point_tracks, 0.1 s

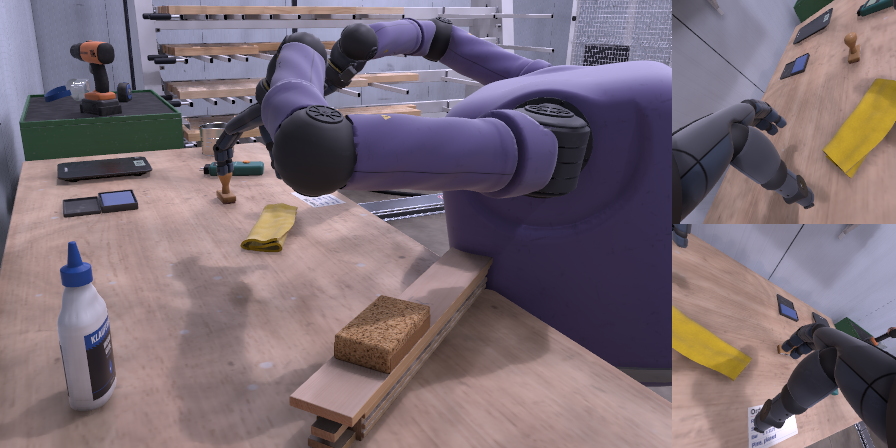R -58 -176 1225, -1 94 33, -99 -6 16, 83, tips 16 -10 104, 26 91 106, 7 91 106. L -134 -88 995, 0 95 32, 94 11 -33, 83, tips 16 10 105, 26 -91 107, 7 -91 107. Camera 389, 0 -95 -32
0: (305.4, 71.7, 1.186)
1: (331.4, 135.1, 1.217)
2: (280.5, 132.9, 1.233)
3: (0.016, -0.010, 0.104)
4: (0.026, 0.091, 0.106)
5: (0.007, 0.091, 0.106)
10: (248.2, 91.9, 0.957)
11: (280.5, 170.6, 0.978)
12: (223.5, 165.2, 1.013)
13: (0.016, 0.010, 0.105)
14: (0.026, -0.091, 0.107)
15: (0.007, -0.091, 0.107)

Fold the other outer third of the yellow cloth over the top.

0: (314.8, 63.1, 1.196)
1: (340.3, 126.3, 1.227)
2: (289.9, 124.1, 1.244)
10: (246.7, 80.7, 0.936)
11: (279.7, 161.4, 0.957)
12: (221.7, 156.2, 0.992)
13: (0.016, 0.011, 0.105)
14: (0.026, -0.091, 0.106)
15: (0.007, -0.091, 0.106)
